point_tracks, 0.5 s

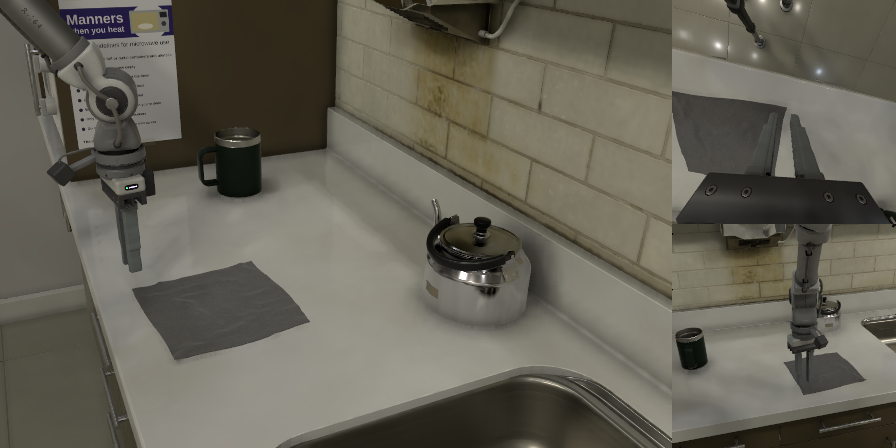R -299 52 1012, -2 91 42, -55 -36 76, 18. Camera 529, 2 -91 -42
0: (121.5, 181.8, 0.962)
1: (134.9, 263.6, 0.998)
2: (126.4, 253.3, 1.027)

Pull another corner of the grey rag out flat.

0: (103.1, 131.8, 0.961)
1: (119.6, 218.3, 0.988)
2: (106.9, 204.1, 1.033)
